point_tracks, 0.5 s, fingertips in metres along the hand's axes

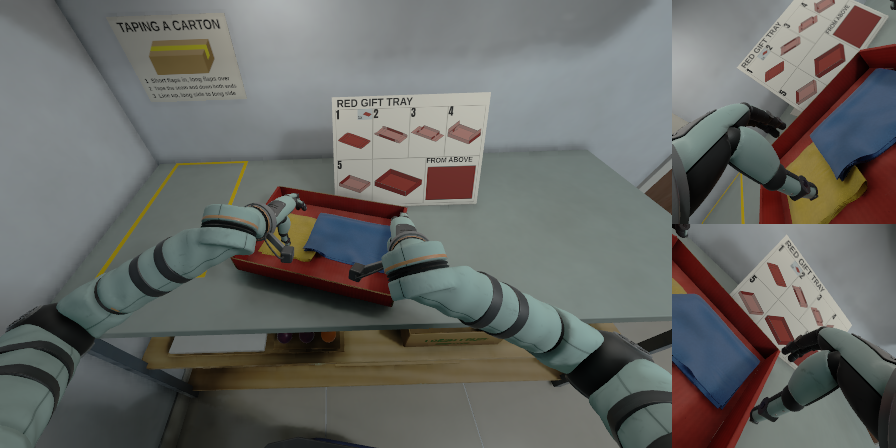R 119 42 516, 8 41 91, 17 -90 39, 73, tips 13 -3 105, 18 83 106, 3 82 106. L -91 1 562, 13 42 90, -29 88 -37, 74, tips 12 4 104, 18 -84 106, 3 -83 106. Base. Head 8 36. Camera 1312, -3 -68 -73
0: (403.4, 218.4, 0.407)
1: (392.1, 266.2, 0.498)
2: (395.6, 222.9, 0.534)
3 thumb: (0.013, -0.003, 0.105)
4 index: (0.018, 0.083, 0.106)
5 middle: (0.003, 0.082, 0.106)
10: (275.0, 195.2, 0.453)
11: (285.7, 243.0, 0.544)
12: (301.0, 204.8, 0.579)
13 thumb: (0.012, 0.004, 0.104)
14 index: (0.018, -0.084, 0.106)
15 middle: (0.003, -0.083, 0.106)
base: (0.000, 0.000, 0.000)
head: (0.138, 0.629)

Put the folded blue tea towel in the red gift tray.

0: (434.0, 205.4, 0.377)
1: (416.5, 261.8, 0.464)
2: (416.4, 212.7, 0.506)
3 thumb: (0.013, -0.011, 0.103)
4 index: (0.018, 0.090, 0.104)
5 middle: (0.003, 0.090, 0.106)
10: (255.2, 176.7, 0.436)
11: (268.5, 231.3, 0.524)
12: (286.7, 190.6, 0.562)
13 thumb: (0.013, 0.011, 0.103)
14 index: (0.018, -0.089, 0.105)
15 middle: (0.003, -0.090, 0.106)
